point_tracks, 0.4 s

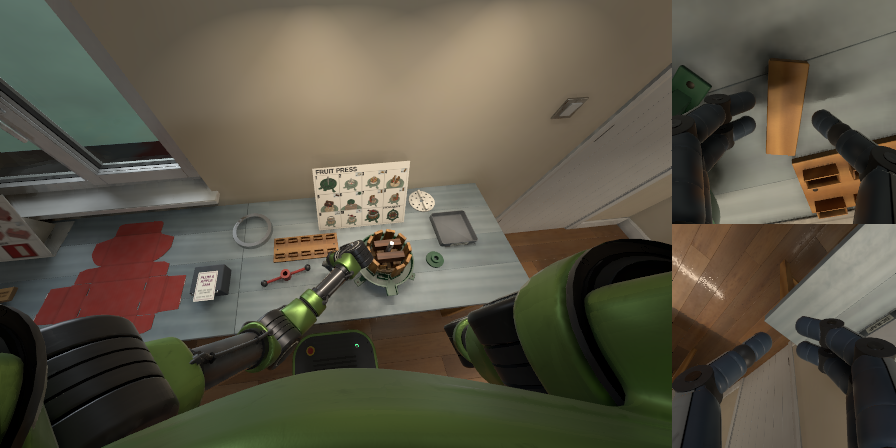R 685 226 606, 9 38 92, -83 -48 29, 19, tips 0 -19 145, 12 18 146, -12 17 146. L 8 198 936, 0 52 86, -96 -25 15, 46, tips 0 32 145, 12 -31 146, -12 -31 146. Base. Head -6 59. Camera 950, 0 -51 -86
0: (639.3, 304.6, 0.496)
1: (596.5, 311.0, 0.600)
2: (579.8, 302.4, 0.612)
3: (0.000, -0.019, 0.145)
4: (0.012, 0.018, 0.146)
5: (-0.012, 0.017, 0.146)
10: (337.0, 259.6, 0.834)
11: (329.3, 268.2, 0.941)
12: (344.5, 272.6, 0.932)
13: (0.000, 0.032, 0.145)
14: (0.012, -0.031, 0.146)
15: (-0.012, -0.031, 0.146)
base: (0.000, 0.000, 0.000)
head: (-0.101, 1.029)

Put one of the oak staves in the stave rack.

0: (639.4, 304.7, 0.496)
1: (596.6, 311.1, 0.600)
2: (579.8, 302.5, 0.612)
3: (0.000, -0.019, 0.146)
4: (0.012, 0.017, 0.146)
5: (-0.012, 0.018, 0.146)
10: (336.7, 260.5, 0.844)
11: (329.1, 269.0, 0.952)
12: (344.2, 273.2, 0.942)
13: (0.000, 0.032, 0.146)
14: (0.012, -0.031, 0.147)
15: (-0.012, -0.031, 0.147)
